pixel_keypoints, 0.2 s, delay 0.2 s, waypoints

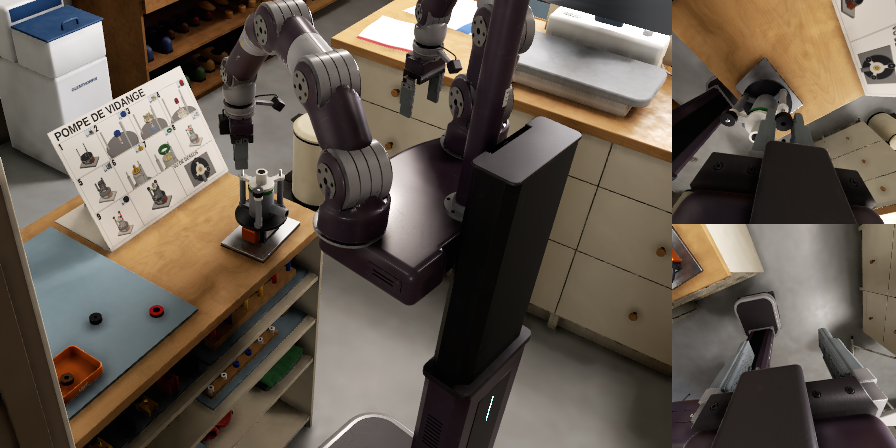R 195 -280 1743, -6 78 62, 67 -43 61, 94. L -217 -146 1714, -6 78 62, -20 -62 76, 25. Base. Camera 1159, 6 -78 -62

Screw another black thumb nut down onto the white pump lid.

R589248500567331500597307500 L405338501406402496406409507 B500499500
